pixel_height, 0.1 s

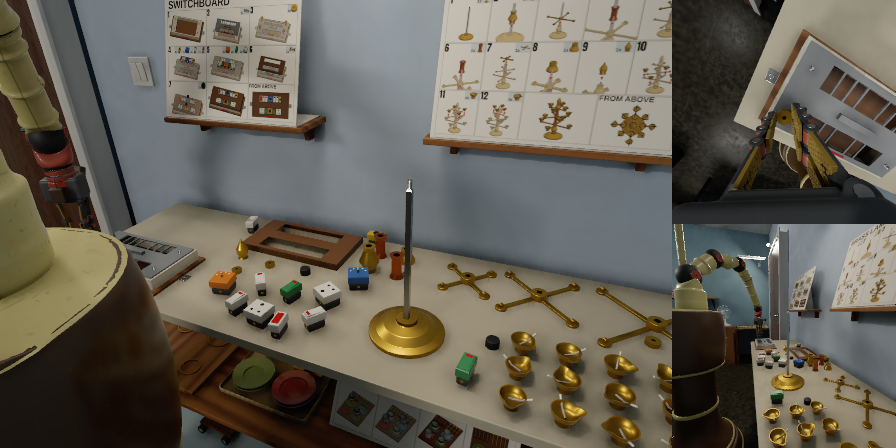R -687 523 1019, 0 100 0, 100 0 8, 24. Base. Camera 593, -2 45 89, 100 5 0

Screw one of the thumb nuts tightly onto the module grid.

R083241065500515500491 B500500500
